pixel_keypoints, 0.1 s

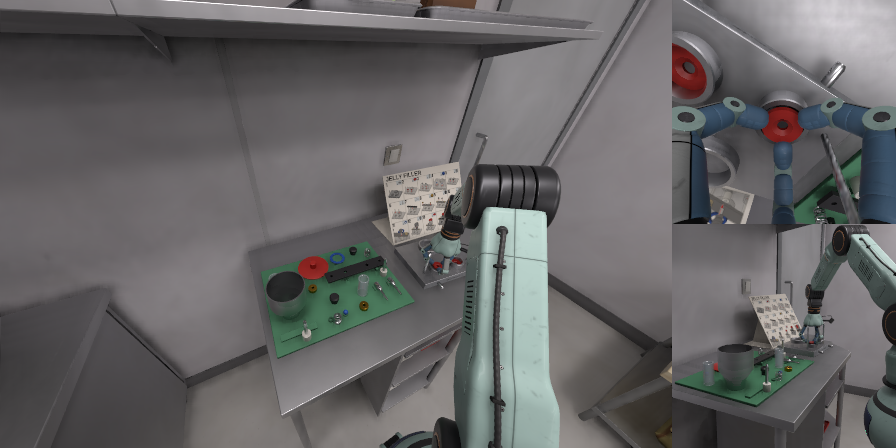R 370 156 818, 0 80 60, -93 22 -29, 29, tips 0 -23 132, 20 11 132, -20 10 132. Base. Camera 665, 0 -80 -60

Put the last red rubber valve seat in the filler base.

R609525500603560497596564503t500501500i498499499m502498499 B500500500
